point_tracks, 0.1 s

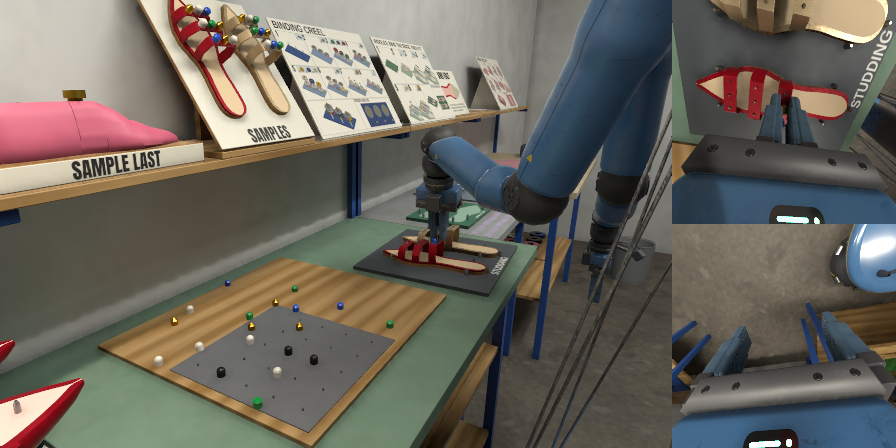R 747 193 1332, 0 96 28, -53 24 -81, 94. L 246 24 1111, 9 90 42, 87 14 -48, 11. Base. Camera 1243, 0 -96 -28
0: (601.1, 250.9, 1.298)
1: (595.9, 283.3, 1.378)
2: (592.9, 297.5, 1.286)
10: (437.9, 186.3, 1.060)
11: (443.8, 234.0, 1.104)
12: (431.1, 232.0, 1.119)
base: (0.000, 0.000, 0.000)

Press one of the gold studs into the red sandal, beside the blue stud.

0: (601.0, 250.9, 1.299)
1: (595.9, 283.3, 1.379)
2: (592.9, 297.5, 1.286)
10: (437.7, 186.4, 1.060)
11: (446.9, 234.6, 1.100)
12: (428.1, 231.7, 1.122)
